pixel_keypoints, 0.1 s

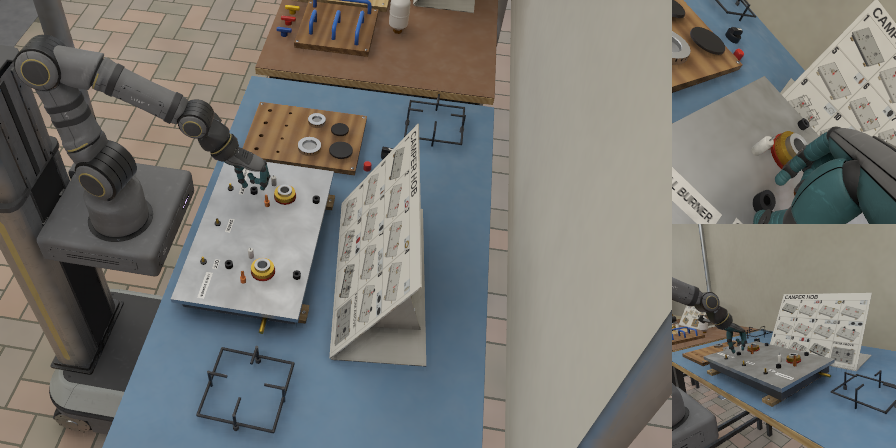R -186 -88 1604, -2 65 76, 98 15 -10, 16, tips 13 19 105, 13 59 105, 5 37 62. Base. Camera 1229, 3 -65 -76

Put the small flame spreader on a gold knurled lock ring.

R414360484408420484427423484t500498500i500503500m500501500
